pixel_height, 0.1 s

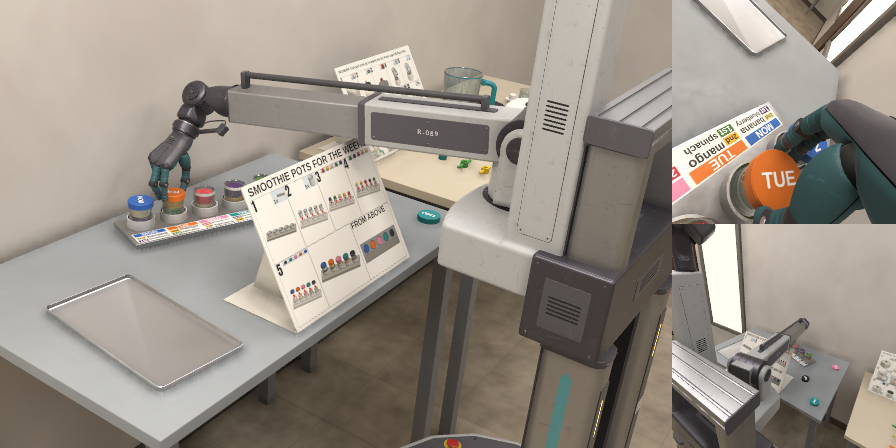R -334 829 1840, 0 100 0, -59 0 -81, 51, tips 14 13 122, 24 79 123, 6 79 123, -8 28 65, -16 31 57. Base. Camera 914, 3 44 90, 100 -6 0

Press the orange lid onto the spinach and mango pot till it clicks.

R171191082500500500485t502522495i499491499m500487497r500500498l501500501 B500500500
